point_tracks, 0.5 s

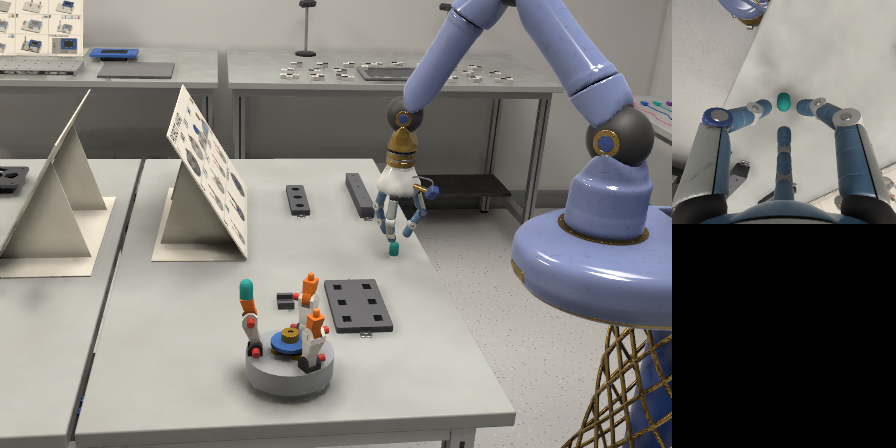R 124 15 1654, -5 92 39, -98 4 -22, 33, tips 0 -25 147, 21 13 146, -21 12 146. Base. Camera 1526, 4 -92 -39
0: (398.6, 176.5, 1.607)
1: (406.3, 229.8, 1.659)
2: (381.9, 231.0, 1.648)
3: (0.000, -0.025, 0.147)
4: (0.021, 0.013, 0.146)
5: (-0.021, 0.012, 0.146)
base: (0.000, 0.000, 0.000)

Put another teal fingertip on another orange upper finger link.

0: (398.2, 188.9, 1.617)
1: (405.9, 241.5, 1.669)
2: (381.6, 242.7, 1.658)
4: (0.022, 0.013, 0.146)
